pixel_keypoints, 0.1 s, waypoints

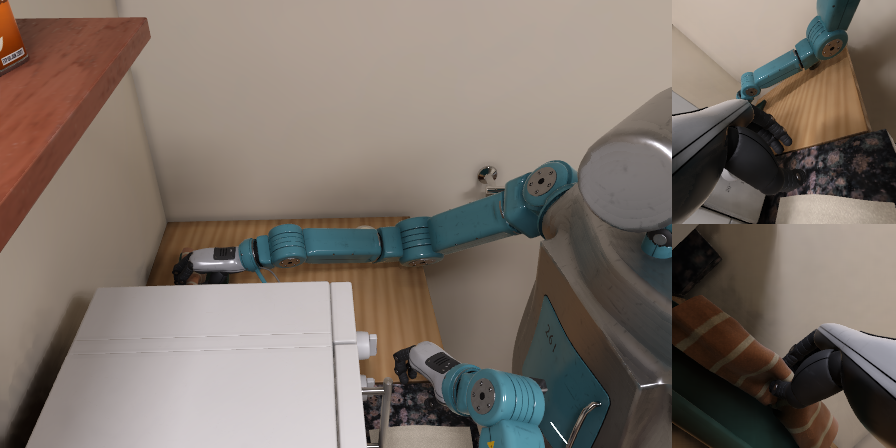R -292 130 1072, -61 63 49, -79 -42 -44, 0, tips 15 39 123, 21 54 124, 4 55 124. L 131 256 851, -14 64 76, 52 70 -49, 35, tips 15 -21 124, 21 -72 125, 4 -71 125. Base. Camera 1704, 0 -80 -60

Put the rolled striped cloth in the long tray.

R380539499359600502352597505t501505498i500497498m500499500 L604689499594766498571718501t500500500i500500500m500500500 B500500500
